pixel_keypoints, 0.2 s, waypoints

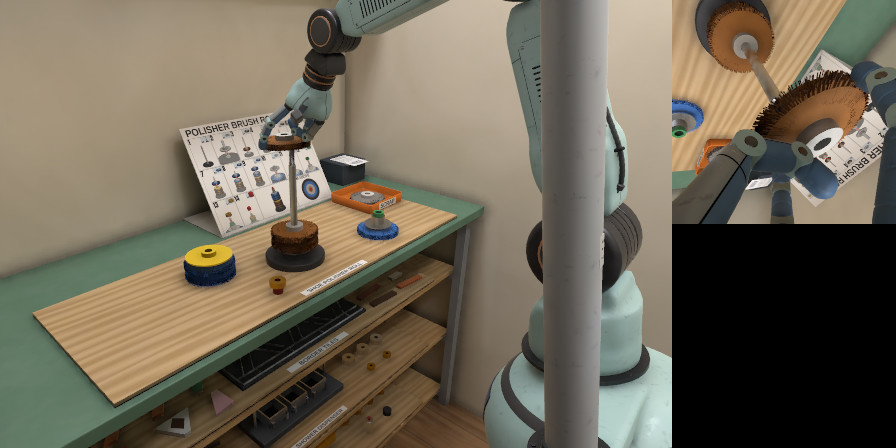R -86 -162 1004, -34 70 63, -66 -65 38, 91, tips 0 27 98, 59 30 150, -59 31 150. Base. Camera 535, 0 -92 -40

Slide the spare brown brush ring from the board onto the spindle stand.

R480307505478401509450361504t500500500i487497502m514496502 B500500500
